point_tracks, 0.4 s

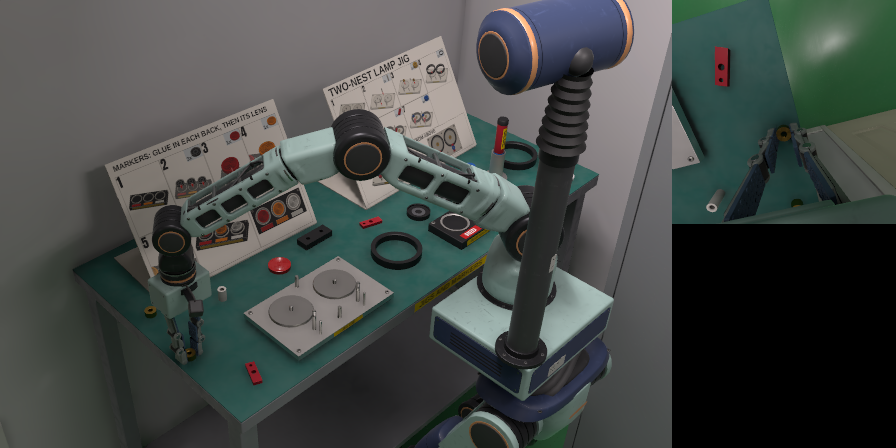R -280 237 1605, -1 81 59, -72 41 -56, 22. Base. Camera 2055, 1 -80 -60
0: (181.0, 300.1, 1.533)
1: (196.4, 342.2, 1.616)
2: (178.3, 353.0, 1.593)
base: (0.000, 0.000, 0.000)

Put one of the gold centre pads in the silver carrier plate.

0: (186.1, 286.7, 1.524)
1: (199.2, 331.0, 1.605)
2: (185.4, 339.2, 1.586)
